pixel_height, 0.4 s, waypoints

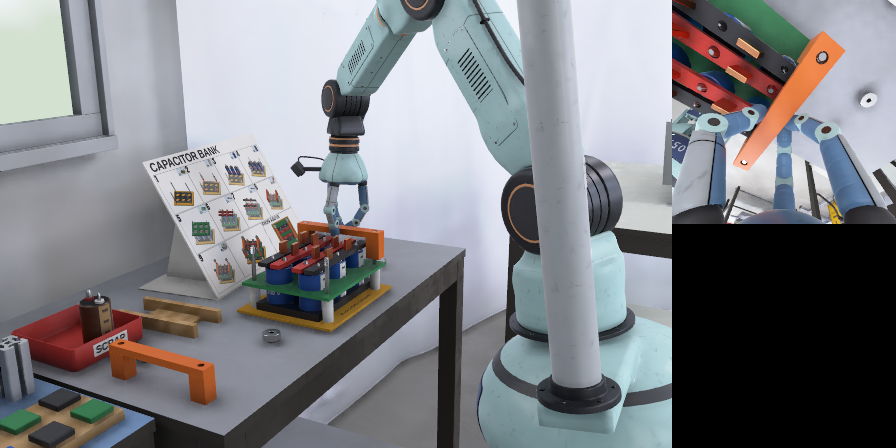R 3 370 1342, -5 100 -6, 44 7 89, 15, tips 0 -30 147, 4 5 146, -8 5 144. Base. Camera 493, -1 26 97, 100 2 0

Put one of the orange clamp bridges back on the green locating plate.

R341228119500500500485t500512496i492489493m508495495
